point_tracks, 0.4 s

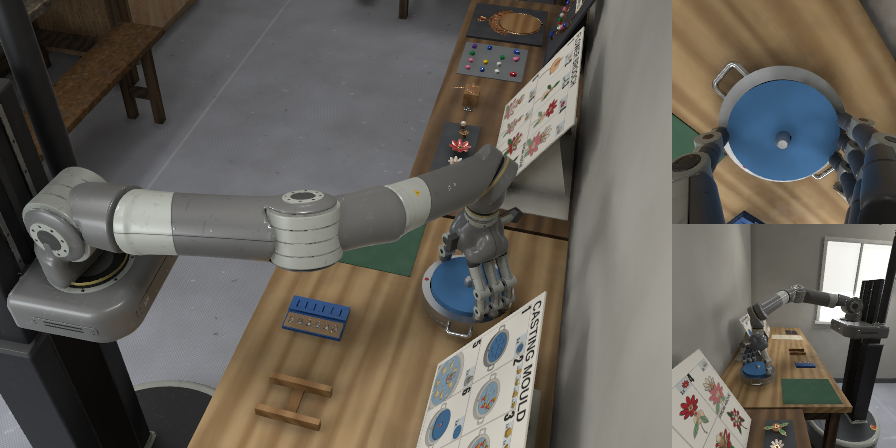R 267 114 1424, 1 72 69, 45 61 -65, 144, tips 0 -85 176, 30 77 178, 0 82 178, -30 76 178. Camera 1122, -1 -72 -69
0: (475.8, 237.4, 1.341)
1: (445.7, 253.7, 1.477)
2: (492.7, 308.3, 1.371)
3: (0.000, -0.085, 0.176)
4: (0.030, 0.077, 0.178)
5: (0.000, 0.082, 0.178)
6: (-0.030, 0.076, 0.178)

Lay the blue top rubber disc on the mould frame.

0: (475.6, 237.8, 1.341)
1: (444.9, 253.3, 1.478)
2: (493.1, 309.4, 1.369)
3: (0.000, -0.088, 0.176)
4: (0.030, 0.080, 0.178)
5: (0.000, 0.085, 0.178)
6: (-0.030, 0.079, 0.178)
